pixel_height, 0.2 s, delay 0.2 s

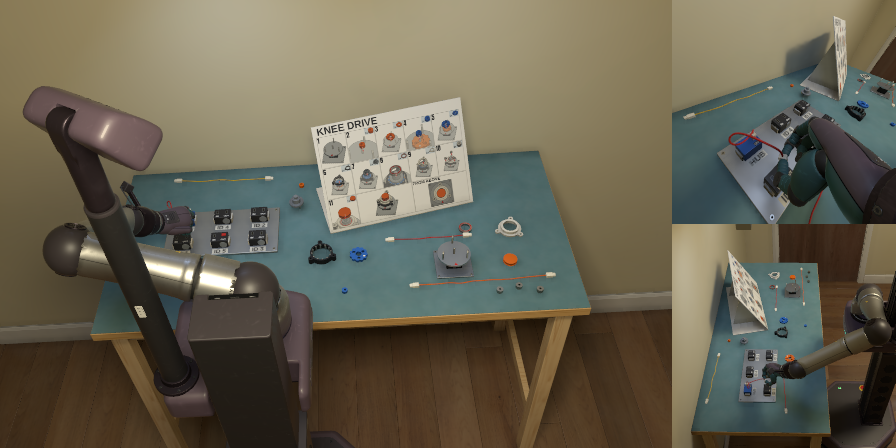R -516 1349 1305, -16 90 41, 90 -3 42, 0, tips 18 36 106, 19 55 108, 7 45 63, -10 43 56, -22 41 51. Base. Camera 1429, -5 72 69, 100 7 0

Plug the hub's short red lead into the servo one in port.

R172236065520534507500t501505498i501495497m500500500r500500500l500500500 B500500500
